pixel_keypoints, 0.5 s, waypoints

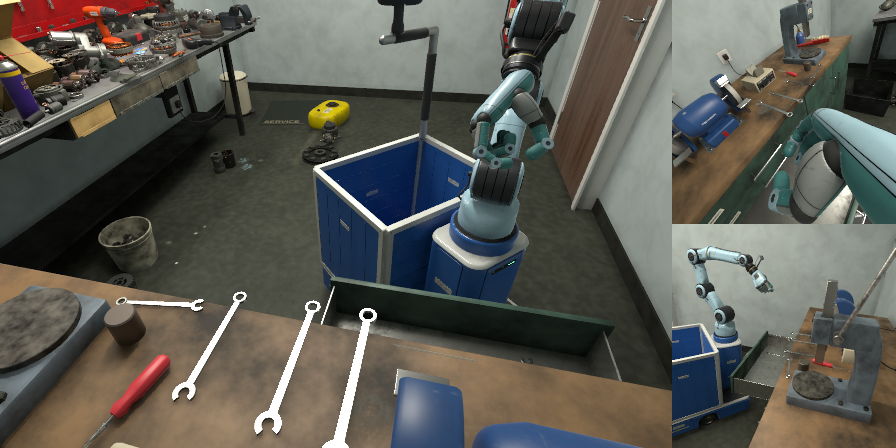R 302 -94 623, 31 94 -13, -95 31 2, 13, tips 20 33 127, 21 77 129, 7 52 89, -12 48 79, -25 46 71. Camera 938, -3 -79 -61

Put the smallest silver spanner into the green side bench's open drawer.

R541404573568484510552492517t501502500i500501500m500500499r500500499l500500500
